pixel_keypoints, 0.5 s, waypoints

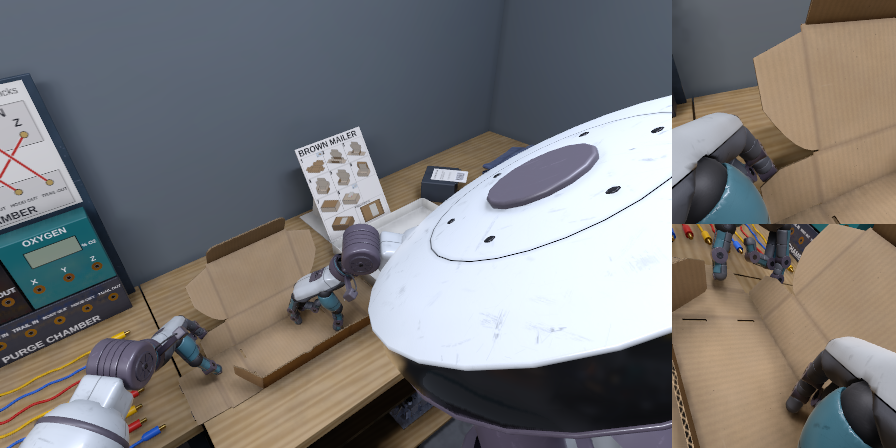R -45 236 1041, 9 81 57, -96 -9 27, 51, tips 21 10 153, 21 108 154, 9 54 93. L -284 287 966, 52 54 66, 44 49 -75, 50, tips 21 -10 154, 21 -106 155, 9 -54 93. Base. Camera 808, -9 -81 -57

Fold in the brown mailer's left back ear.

R477599512497656510468648512t500496500i500501500m500500500 L353674471398717480388687474t501499499i500500500m500501499 B500500500
